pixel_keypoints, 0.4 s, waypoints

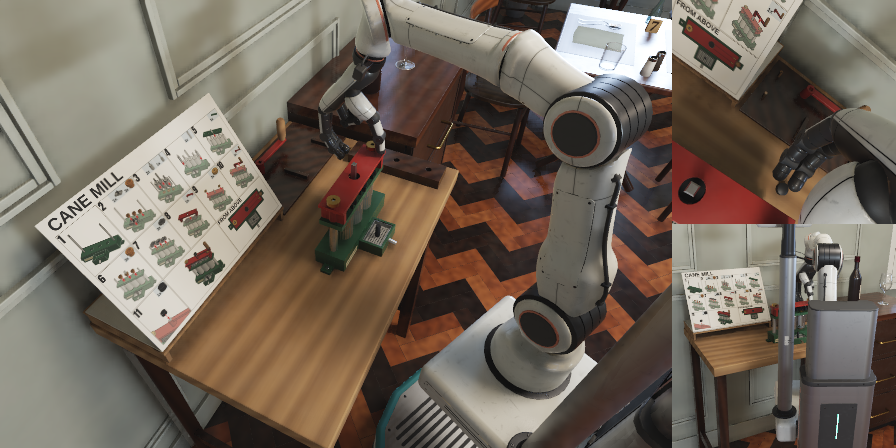R 49 -171 1008, 33 76 56, -83 -4 55, 75, tips 19 14 177, 34 110 178, 9 110 178, -14 57 94, -30 55 84. Camera 792, 0 -69 -73

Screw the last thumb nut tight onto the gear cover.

R493309505524380510496383500t504510500i500501500m500500500r500500500l500500500
